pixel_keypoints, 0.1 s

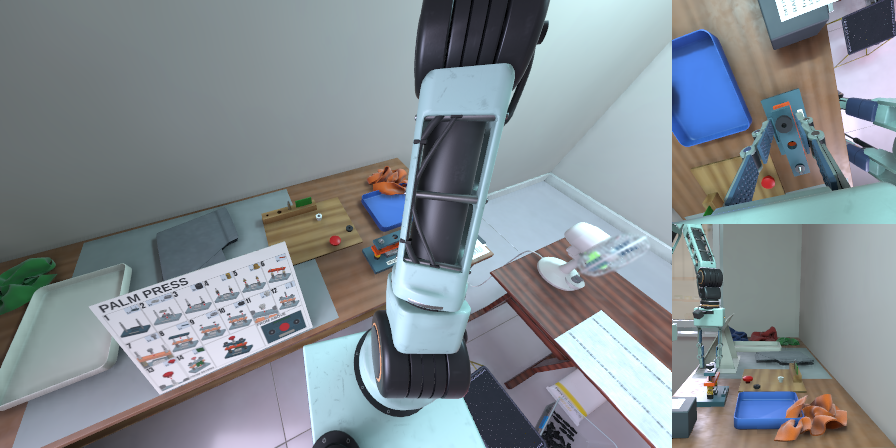R 252 5 748, 0 64 77, 35 72 -60, 41. Base. Camera 736, 0 -63 -78

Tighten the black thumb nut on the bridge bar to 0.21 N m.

R584462501568490505580513497
